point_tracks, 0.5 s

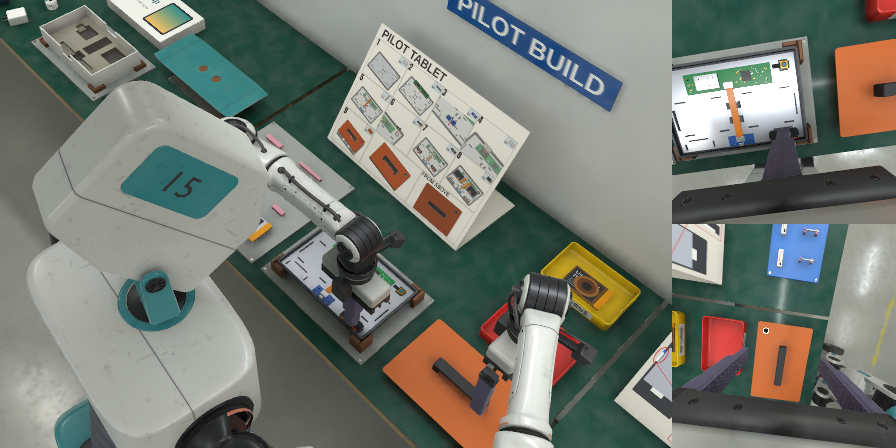R 279 256 1249, -3 60 80, -73 54 -43, 128. L 31 179 1450, -3 60 80, 69 60 -42, 0. Base. Camera 1313, 3 -60 -80
0: (520.2, 344.1, 1.153)
1: (531.7, 351.0, 1.280)
2: (475.0, 407.1, 1.217)
10: (354.0, 283.3, 1.353)
11: (354.6, 320.0, 1.445)
12: (347.4, 313.3, 1.454)
base: (0.000, 0.000, 0.000)

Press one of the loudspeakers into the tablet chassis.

0: (520.2, 344.0, 1.153)
1: (531.7, 351.0, 1.281)
2: (475.2, 407.2, 1.218)
10: (349.1, 271.9, 1.347)
11: (357.3, 316.4, 1.431)
12: (335.5, 296.2, 1.456)
